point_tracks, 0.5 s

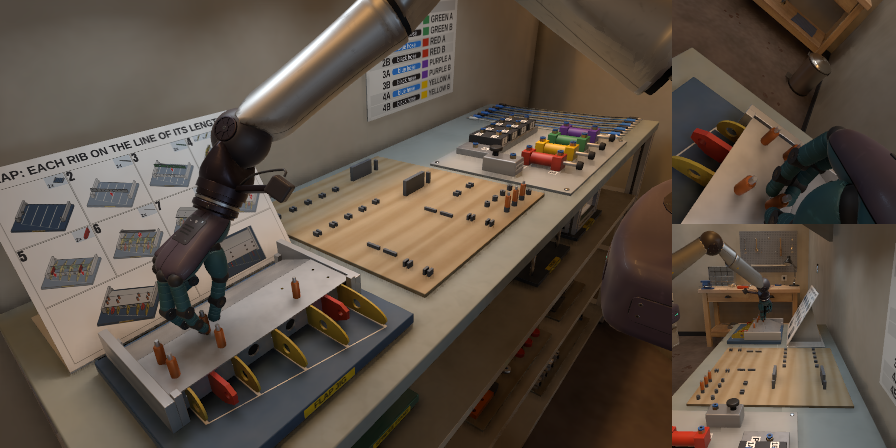R -170 121 574, 8 89 44, -68 37 -63, 7, tips 16 36 124, 24 58 125, 5 59 125, -10 43 57, -22 41 51. Base. Camera 444, -7 -89 -46
0: (183.1, 234.7, 0.521)
1: (213.3, 310.5, 0.583)
2: (195.1, 321.2, 0.566)
3: (0.016, 0.036, 0.124)
4: (0.024, 0.058, 0.125)
5: (0.005, 0.059, 0.125)
6: (-0.010, 0.043, 0.057)
7: (-0.022, 0.041, 0.051)
base: (0.000, 0.000, 0.000)

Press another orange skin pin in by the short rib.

0: (178.7, 220.1, 0.513)
1: (213.0, 296.9, 0.577)
2: (187.9, 311.0, 0.554)
3: (0.015, 0.031, 0.124)
4: (0.024, 0.063, 0.125)
5: (0.006, 0.063, 0.125)
6: (-0.010, 0.042, 0.063)
7: (-0.021, 0.039, 0.056)
